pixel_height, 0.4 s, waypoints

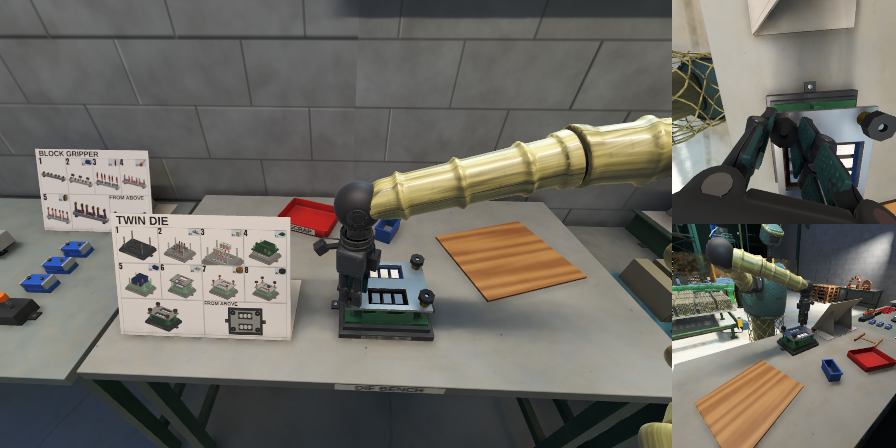R 39 522 424, 0 100 0, 39 0 92, 31. Base. Camera 660, 0 62 79, 100 0 0

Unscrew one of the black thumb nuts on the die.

R352289138500500500516 B500500500
